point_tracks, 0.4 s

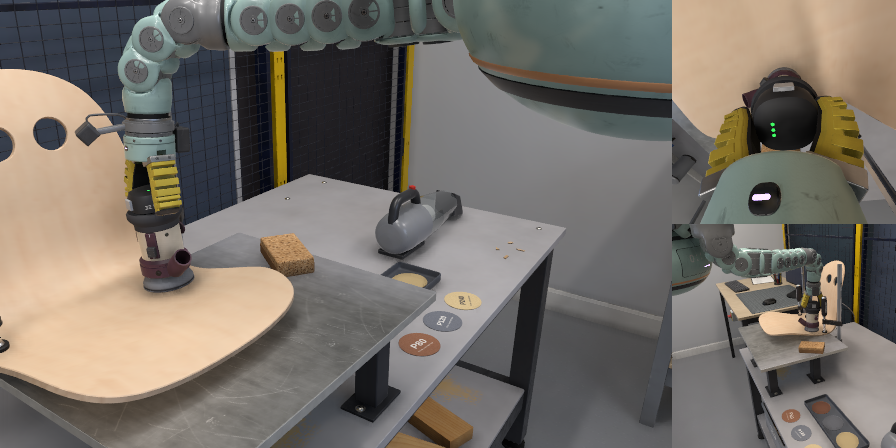R -267 -33 907, -3 96 27, -67 -22 71, 60. Camera 631, 1 -93 -37
0: (147.5, 117.3, 0.875)
1: (165.0, 205.7, 0.879)
2: (139.3, 195.1, 0.936)

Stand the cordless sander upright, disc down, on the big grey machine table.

0: (143.2, 84.0, 0.858)
1: (157.8, 173.7, 0.868)
2: (136.4, 165.6, 0.915)
